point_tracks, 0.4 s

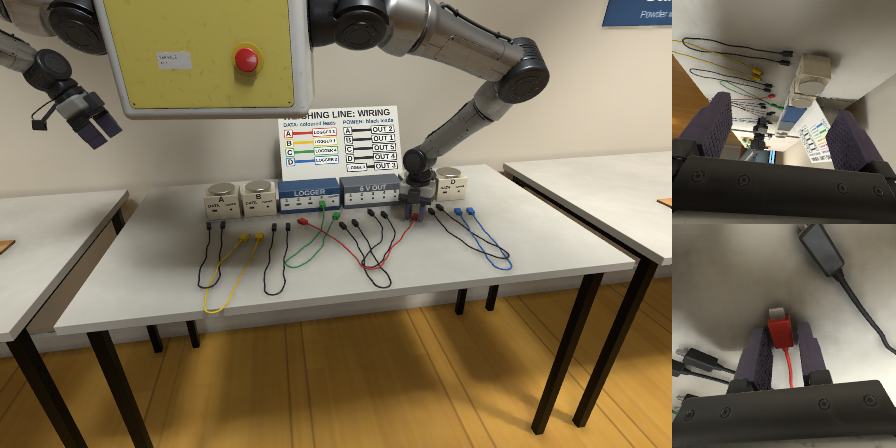R 235 -27 1137, 2 88 47, 91 18 -37, 28. L -571 -219 948, 48 74 47, -15 -46 87, 94. Base. Camera 1270, -2 -88 -47
0: (417.4, 176.0, 1.081)
1: (406.1, 212.6, 1.146)
2: (421.9, 215.4, 1.128)
10: (65.4, 91.0, 0.891)
11: (113.0, 129.1, 0.998)
12: (95.6, 141.0, 0.898)
base: (0.000, 0.000, 0.000)

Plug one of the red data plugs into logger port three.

0: (417.1, 177.7, 1.083)
1: (405.9, 214.1, 1.149)
2: (421.7, 216.9, 1.131)
10: (65.5, 91.0, 0.891)
11: (113.0, 129.0, 0.998)
12: (95.6, 141.0, 0.898)
